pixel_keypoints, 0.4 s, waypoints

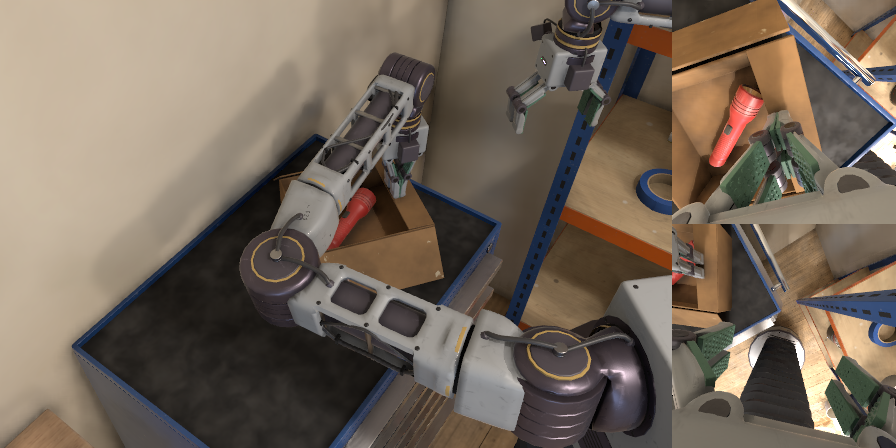R 350 -169 1076, -1 67 74, 99 -11 11, 112. L 111 -77 1236, -1 67 74, 95 -22 22, 0. Camera 966, 1 -67 -74

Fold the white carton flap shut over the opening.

R731250500673350500750339500 L566324464
